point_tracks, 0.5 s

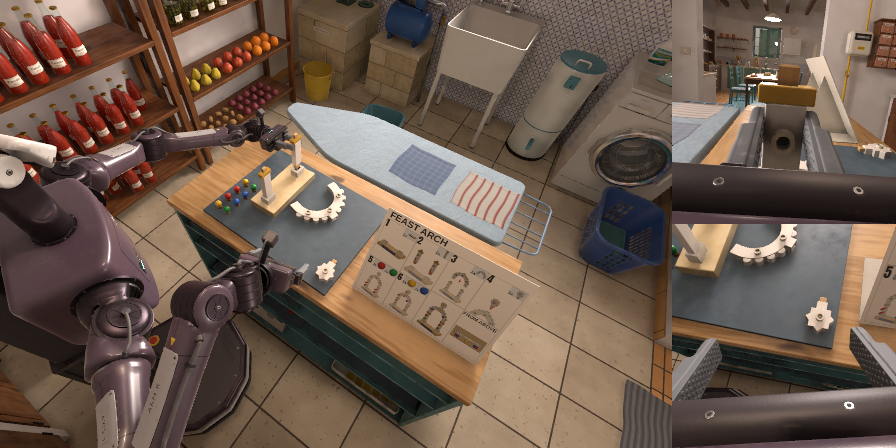R -130 88 774, 18 -13 98, 95 29 -13, 110. L -148 -285 1162, 83 35 -44, -55 65 -52, 31. Base. Camera 968, 6 -58 -81
0: (260.2, 274.2, 0.657)
1: (255.5, 251.7, 0.783)
2: (306.0, 268.6, 0.766)
10: (268.8, 135.3, 1.215)
11: (289.1, 146.9, 1.148)
12: (297.9, 139.4, 1.175)
base: (0.000, 0.000, 0.000)

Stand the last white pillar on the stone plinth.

0: (260.2, 274.1, 0.657)
1: (255.5, 251.7, 0.783)
2: (306.0, 268.6, 0.766)
10: (269.3, 137.7, 1.224)
11: (292.1, 146.9, 1.166)
12: (295.6, 144.0, 1.176)
